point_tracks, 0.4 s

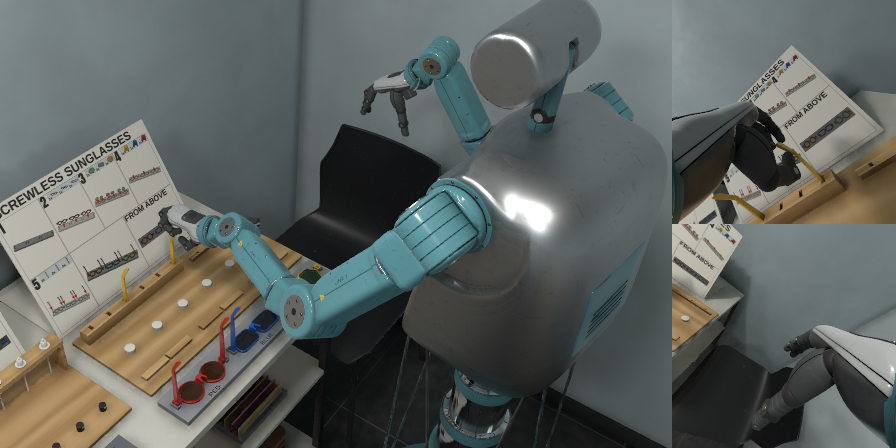R 109 -232 1752, -6 76 65, -72 -48 49, 96, tips 15 -12 123, 21 106 124, 4 106 125. L -350 27 1687, -47 46 75, 71 70 1, 9, tips 18 -29 106, 18 -64 108, 6 -43 74. Base. Camera 1264, 7 -76 -65
0: (389.9, 71.6, 1.674)
1: (403.9, 130.1, 1.724)
2: (364.7, 108.3, 1.781)
3: (0.015, -0.012, 0.123)
4: (0.021, 0.106, 0.124)
5: (0.004, 0.106, 0.125)
10: (190.8, 209.2, 1.597)
11: (177.2, 240.6, 1.687)
12: (167.4, 230.9, 1.687)
13: (0.018, -0.029, 0.106)
14: (0.018, -0.064, 0.108)
15: (0.006, -0.043, 0.074)
base: (0.000, 0.000, 0.000)

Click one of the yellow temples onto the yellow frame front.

0: (390.0, 71.5, 1.674)
1: (403.9, 130.1, 1.724)
2: (364.7, 108.3, 1.781)
10: (190.2, 209.3, 1.596)
11: (175.4, 239.5, 1.687)
12: (168.0, 232.3, 1.686)
13: (0.018, -0.034, 0.106)
14: (0.018, -0.058, 0.108)
15: (0.006, -0.044, 0.074)
